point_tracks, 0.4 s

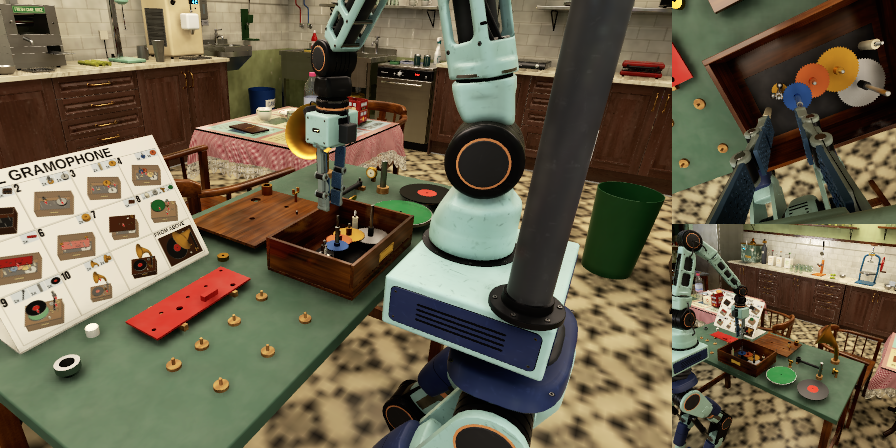R -12 -55 961, -3 91 42, 64 -31 71, 30. Base. Camera 530, 3 -91 -42
0: (330.6, 141.4, 0.910)
1: (321.6, 200.1, 0.943)
2: (336.7, 193.8, 0.979)
base: (0.000, 0.000, 0.000)

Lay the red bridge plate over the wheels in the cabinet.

0: (308.8, 147.6, 0.888)
1: (298.4, 206.5, 0.926)
2: (318.8, 201.6, 0.952)
